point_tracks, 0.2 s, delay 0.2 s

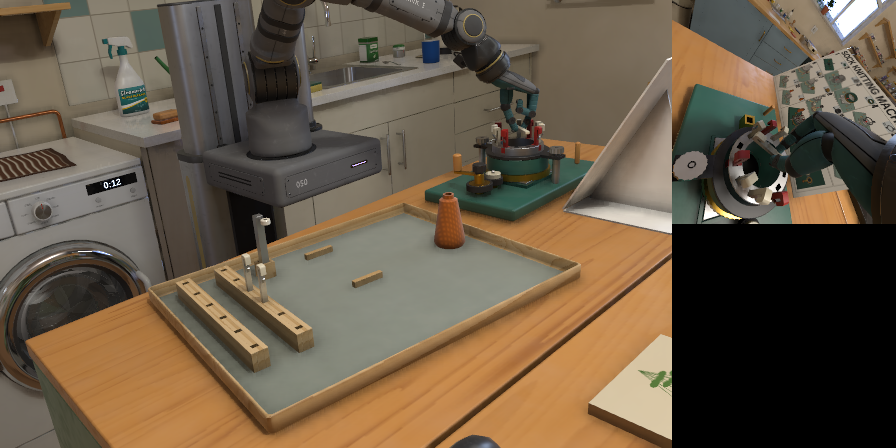R 350 -187 1163, 10 93 37, 99 -10 -1, 0, tips 13 32 104, 14 48 105, 6 38 53. Base. Camera 1264, -9 -93 -36
0: (518.9, 60.9, 1.119)
1: (512.9, 125.6, 1.163)
2: (523.3, 124.6, 1.162)
3: (0.013, 0.032, 0.104)
4: (0.014, 0.048, 0.105)
5: (0.006, 0.038, 0.053)
base: (0.000, 0.000, 0.000)

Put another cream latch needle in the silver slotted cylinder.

0: (515.8, 45.7, 1.094)
1: (509.7, 112.5, 1.138)
2: (520.4, 111.3, 1.138)
3: (0.014, 0.040, 0.101)
4: (0.015, 0.040, 0.102)
5: (0.006, 0.038, 0.052)
